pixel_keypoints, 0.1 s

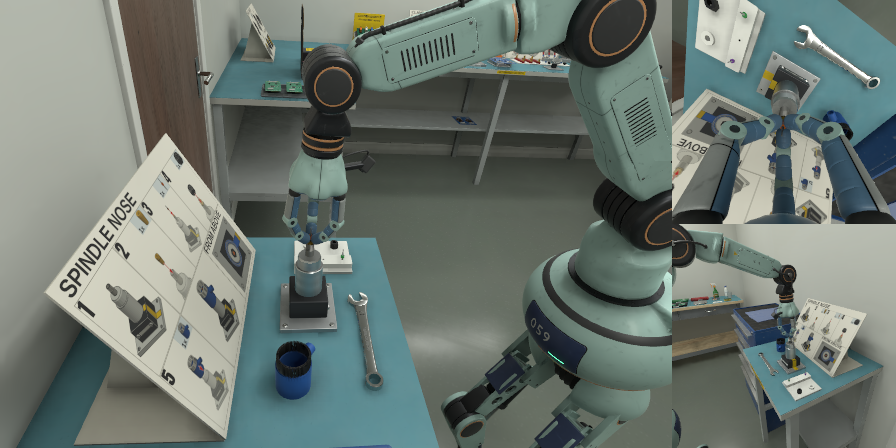R -41 17 679, -13 82 56, 5 57 -82, 4, tips 0 -11 146, 8 4 146, -9 5 146. Camera 553, 7 -84 -54

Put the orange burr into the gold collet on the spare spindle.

R483419503474510499475521505t500502499i497498499m503497498
